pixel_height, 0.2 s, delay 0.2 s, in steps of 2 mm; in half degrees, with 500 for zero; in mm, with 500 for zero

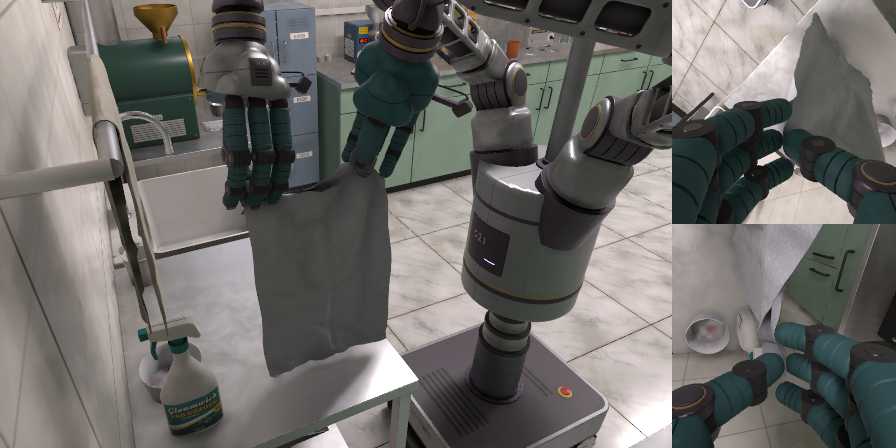R -144 368 713, 3 93 -36, 54 -32 -78, 0, tips 0 -14 231, 37 4 233, 0 13 236, -37 2 233. L 56 350 799, -18 91 37, -37 28 -89, 0, tips 0 14 231, 37 -4 232, 0 -13 235, -37 -1 233. Camera 1695, 0 52 86, 100 0 0

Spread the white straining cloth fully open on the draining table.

R249190663499500500500t500507497i500500500m500490496r500500500 L366159672499500498500t500493497i500500500m500508497r500500500
